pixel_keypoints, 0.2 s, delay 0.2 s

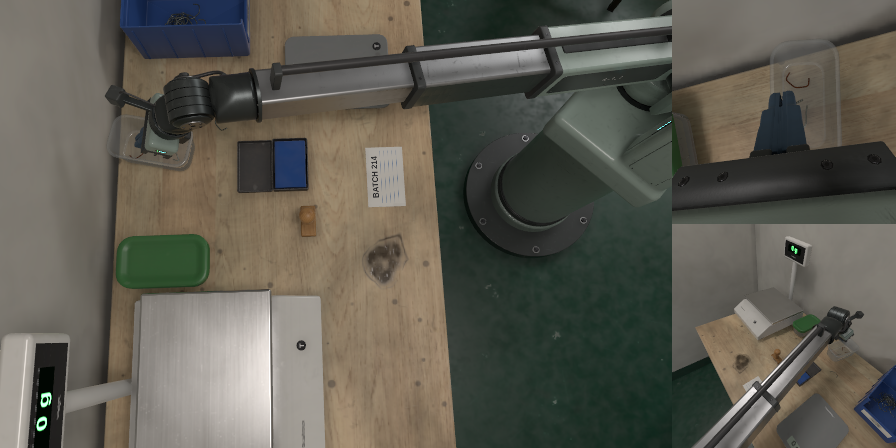R -354 -152 972, -60 14 79, 4 -98 21, 1. Camera 1035, 1 -21 -98

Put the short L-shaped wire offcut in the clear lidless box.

R316335516298371519300359517
